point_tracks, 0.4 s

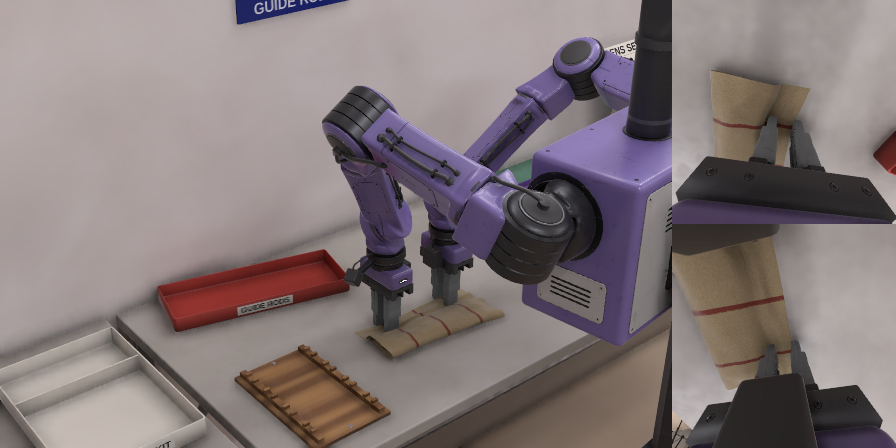R 207 134 1894, 2 88 47, -59 -37 72, 21. L 91 177 1820, 2 89 46, -60 -36 72, 21. Base. Camera 1815, -2 -89 -46
0: (446.1, 238.1, 1.838)
1: (451.2, 298.1, 1.879)
2: (436.7, 289.1, 1.909)
10: (385.1, 262.9, 1.765)
11: (377.9, 315.2, 1.835)
12: (392.2, 324.9, 1.806)
base: (0.000, 0.000, 0.000)

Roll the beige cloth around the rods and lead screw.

0: (446.5, 239.7, 1.839)
1: (450.9, 299.2, 1.882)
2: (437.8, 291.1, 1.908)
10: (386.0, 264.8, 1.764)
11: (379.4, 317.4, 1.833)
12: (392.2, 326.2, 1.807)
